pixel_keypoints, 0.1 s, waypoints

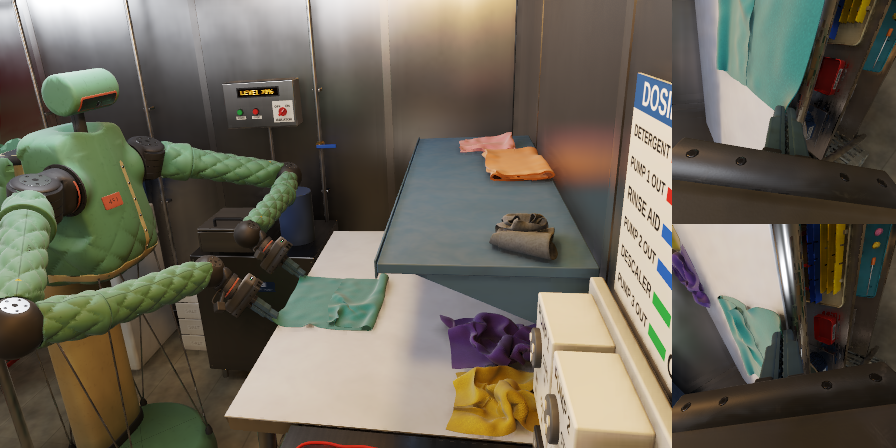R -171 247 1480, 81 58 12, -58 74 35, 2. L -111 157 1722, 80 60 -2, -53 72 45, 2. Base. Camera 1646, -8 -94 -34

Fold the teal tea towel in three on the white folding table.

R401588496439624497435629495 L434531496463567495465563497 B499500500
